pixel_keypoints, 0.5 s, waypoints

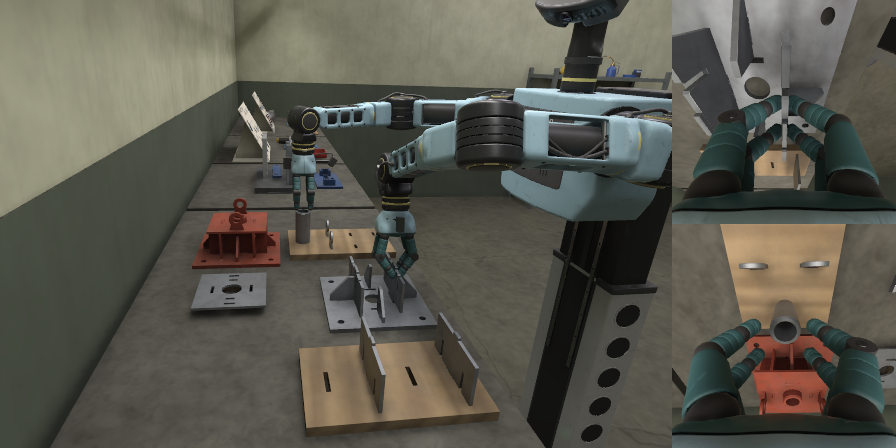R -91 -63 1190, -3 94 35, 12 35 -93, 46, tips 19 -31 131, 19 31 131, -19 31 131, -19 -31 131. L 126 101 942, -1 99 14, 99 -1 13, 0, tips 19 9 130, 19 -7 131, -19 -7 131, -19 9 130. Base. Camera 498, 3 -94 -35

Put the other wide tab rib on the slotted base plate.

R467401500466460497467469503i500500500m500500500r500500500 L558492503t500481490i500532478m500531478r500469478 B500500500
